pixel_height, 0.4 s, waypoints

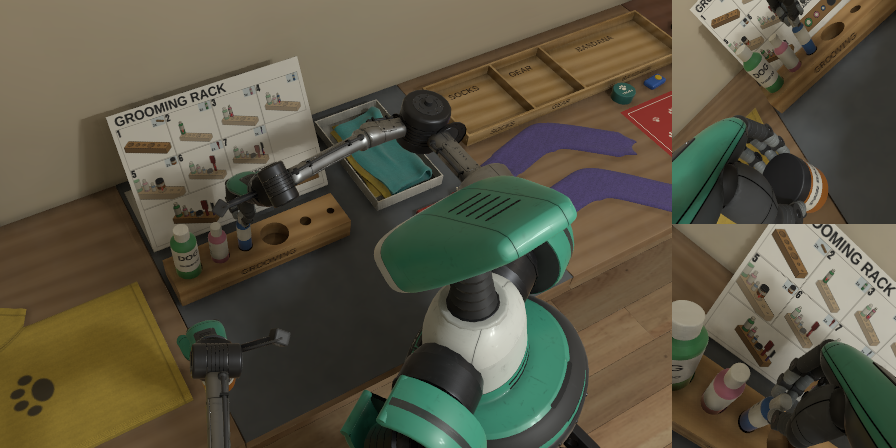R -154 1130 942, -6 100 2, -54 -5 84, 9, tips 15 34 124, 21 59 125, 4 57 126, -12 52 121, -27 54 109. L -168 1134 620, 0 100 0, 38 0 -93, 50, tips 15 -17 124, 21 -81 125, 4 -82 125, -12 -75 122, -28 -77 110. Base. Camera 1272, 2 77 63, 100 -3 0

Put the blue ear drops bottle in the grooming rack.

R241219133500500501491t501510497i499494498m500494498r500500500l499500501 L218363138500500501485t501475494i498515498m500510498r500501500l500500500 B500500500
